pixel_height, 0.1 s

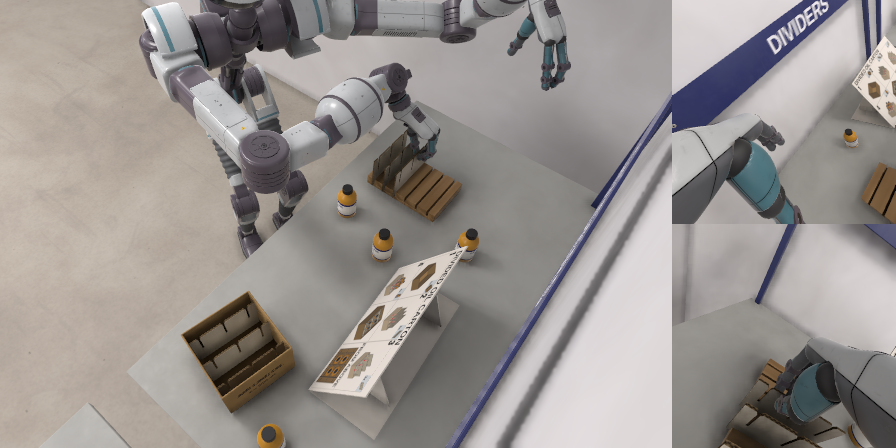R 262 1093 1032, 4 100 -3, 78 -5 -63, 0, tips 22 48 153, 34 68 154, 9 68 154. L 492 773 1023, 0 100 0, -46 0 89, 119, tips 21 14 152, 33 -129 154, 9 -130 154. Base. Camera 1213, 1 82 57, 100 -1 0

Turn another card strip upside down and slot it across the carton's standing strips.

R419149125t503515495i499492497m499492496 Lt500497501i501506501m500503500 B500500500
